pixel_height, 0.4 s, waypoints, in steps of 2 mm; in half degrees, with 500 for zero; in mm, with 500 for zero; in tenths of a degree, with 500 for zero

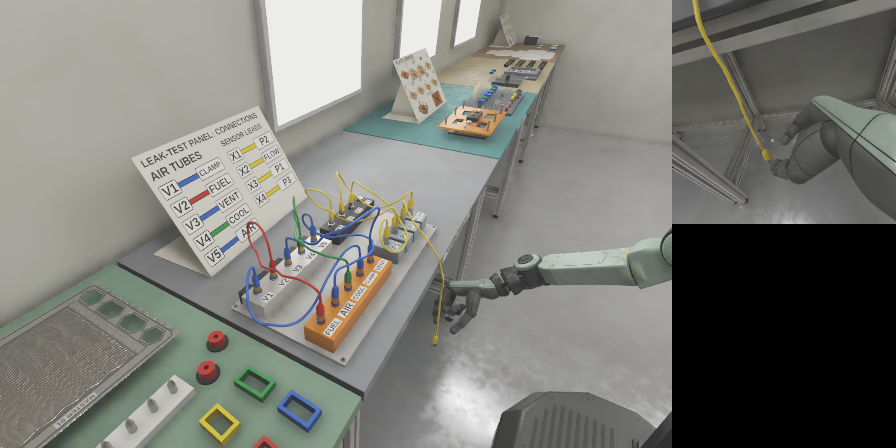R 288 782 699, -51 68 -53, -71 2 70, 17, tips 19 31 149, 20 81 150, 8 53 90, -13 48 80. Base. Camera 1410, -1 55 84, 100 2 0

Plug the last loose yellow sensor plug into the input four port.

R439328306516483494501t500500500i500500500m500499500r500500500 B500500500
